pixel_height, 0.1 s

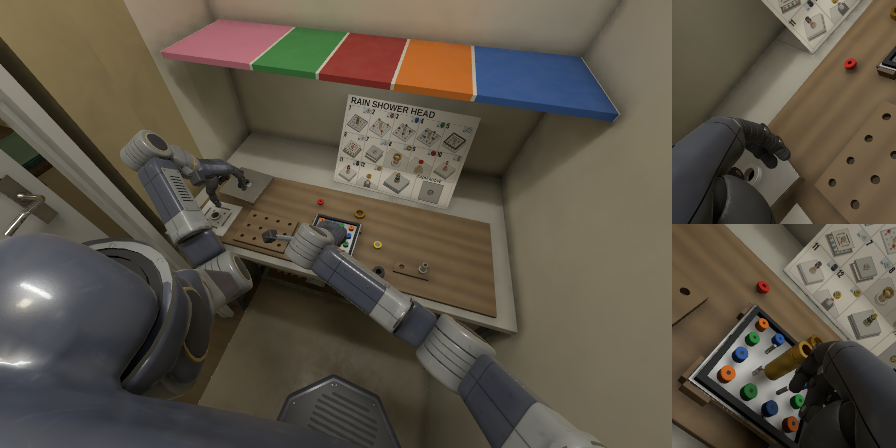R -26 611 377, 6 100 2, 24 -3 97, 30, tips 15 16 108, 16 79 109, 6 44 74, -10 40 66, -21 39 60. L -303 536 515, 1 100 -1, -58 0 -81, 70, tips 15 -5 124, 23 -90 125, 6 -91 125, -10 -40 66, -21 -39 60. Camera 689, 0 80 61, 100 0 0

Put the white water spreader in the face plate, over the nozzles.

R328244109500500500502t500498500i500501500m500500499r500500500l500500500 L225194146501493500486t500494500i500505500m500511500r500500500l500500500
